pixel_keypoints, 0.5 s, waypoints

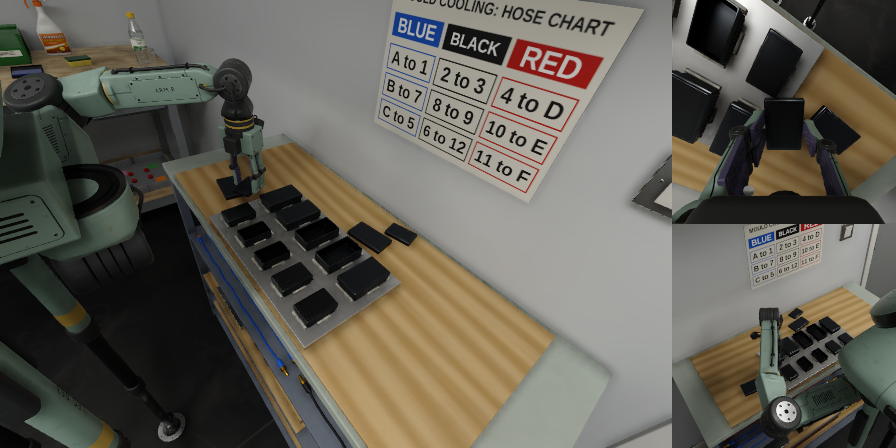R -227 -111 796, -7 75 66, -93 -29 22, 47. Base. Camera 1392, 7 -75 -65

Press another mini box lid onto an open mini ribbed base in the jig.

R408409382421486379408467405 B500500500
